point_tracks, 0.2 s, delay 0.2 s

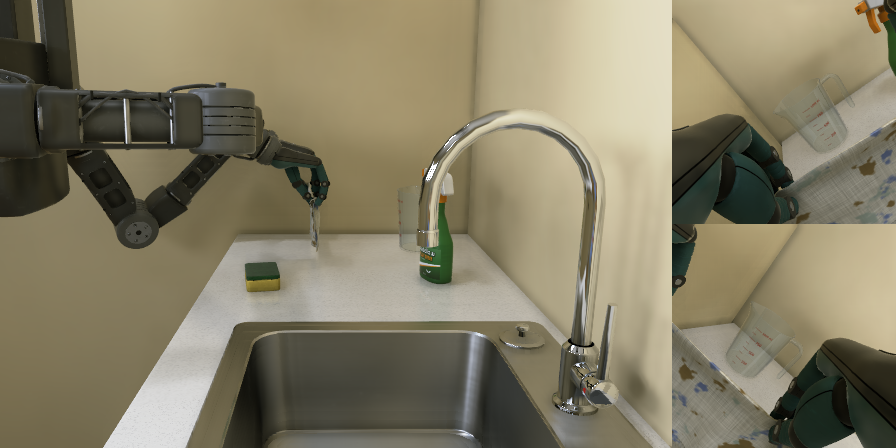R -47 -53 1307, 31 92 25, 92 -36 17, 0, tips 15 40 125, 21 53 126, 4 51 126, -13 47 121. L -67 -91 1481, 32 92 25, -95 32 2, 0, tips 16 -42 123, 21 -56 125, 4 -53 124, -12 -50 122. Camera 381, 0 -98 -22
0: (295.8, 147.2, 1.277)
1: (309.7, 200.4, 1.305)
2: (318.0, 197.2, 1.309)
3: (0.015, 0.040, 0.125)
4: (0.021, 0.053, 0.126)
5: (0.004, 0.051, 0.126)
6: (-0.013, 0.047, 0.121)
10: (292.0, 140.9, 1.452)
11: (304.4, 187.9, 1.482)
12: (312.0, 185.3, 1.481)
13: (0.016, -0.042, 0.123)
14: (0.021, -0.056, 0.125)
15: (0.004, -0.053, 0.124)
16: (-0.012, -0.050, 0.122)

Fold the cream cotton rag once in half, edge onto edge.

0: (287.1, 154.6, 1.279)
1: (301.9, 207.4, 1.307)
2: (310.2, 204.0, 1.311)
3: (0.016, 0.058, 0.119)
4: (0.020, 0.041, 0.122)
5: (0.004, 0.046, 0.123)
6: (-0.012, 0.048, 0.122)
10: (283.1, 147.9, 1.452)
11: (296.8, 194.4, 1.482)
12: (304.3, 191.6, 1.482)
13: (0.017, -0.050, 0.119)
14: (0.021, -0.048, 0.122)
15: (0.004, -0.052, 0.124)
